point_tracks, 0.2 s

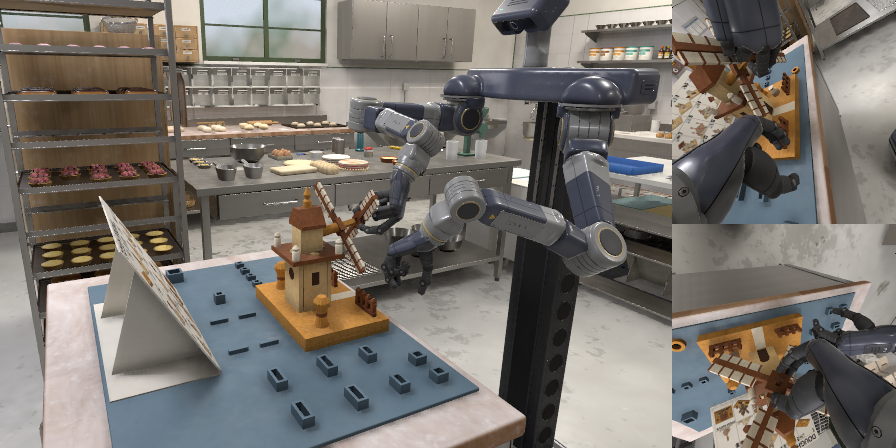R 60 -12 1184, -91 39 14, 33 89 -31, 27, tips 14 25 124, 24 66 125, 6 67 125, -11 43 56, -22 42 51. L 154 129 1080, -1 96 28, 80 18 -58, 45, tips 15 -17 124, 24 -76 125, 6 -77 126, -10 -40 66, -21 -39 59. Base. Camera 1448, 1 -96 -28
0: (409.0, 197.7, 1.167)
1: (357.3, 209.1, 1.191)
2: (364.3, 227.0, 1.177)
3: (0.014, 0.025, 0.124)
4: (0.024, 0.066, 0.125)
5: (0.006, 0.067, 0.125)
6: (-0.011, 0.043, 0.056)
7: (-0.022, 0.042, 0.051)
10: (410.8, 229.6, 1.046)
11: (421.2, 287.6, 1.062)
12: (394.4, 279.9, 1.099)
13: (0.015, -0.017, 0.124)
14: (0.024, -0.076, 0.125)
15: (0.006, -0.077, 0.126)
16: (-0.010, -0.040, 0.066)
17: (-0.021, -0.039, 0.059)
base: (0.000, 0.000, 0.000)

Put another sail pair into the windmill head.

0: (409.1, 197.7, 1.167)
1: (358.5, 211.8, 1.189)
2: (363.3, 224.1, 1.179)
3: (0.016, 0.044, 0.118)
4: (0.023, 0.057, 0.122)
5: (0.006, 0.058, 0.121)
7: (-0.021, 0.041, 0.052)
10: (410.7, 229.6, 1.046)
11: (421.2, 287.6, 1.061)
12: (394.4, 279.9, 1.099)
14: (0.024, -0.077, 0.125)
